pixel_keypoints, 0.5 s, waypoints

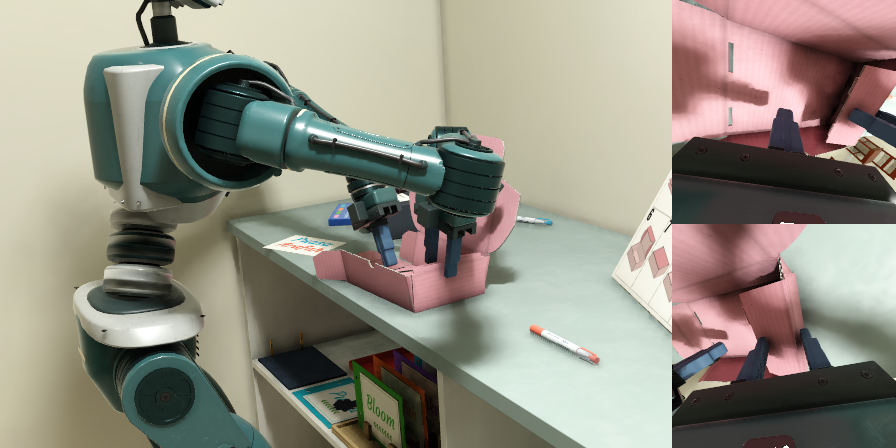R 175 65 1571, -2 90 43, 50 39 -78, 45. L 96 64 1686, 29 95 -13, 41 -25 -88, 0. Base. Camera 1338, -8 -96 -25

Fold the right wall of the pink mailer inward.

R608466502593552500614574503 L509431469531526469526529469 B500500500
